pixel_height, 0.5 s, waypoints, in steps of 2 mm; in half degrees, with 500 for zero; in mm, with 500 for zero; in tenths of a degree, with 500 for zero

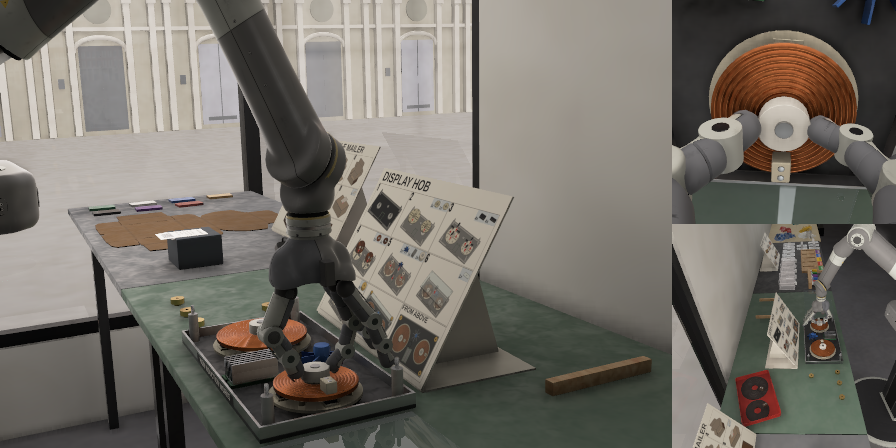R -43 382 999, 0 100 0, 91 0 42, 33, tips 0 -29 175, 30 108 170, 0 27 177, -30 96 176. Base. Camera 1292, -1 19 98, 100 4 0

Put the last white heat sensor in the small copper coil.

R314364452500499500486t500518494i500500500m500473490r500500500 B500500500
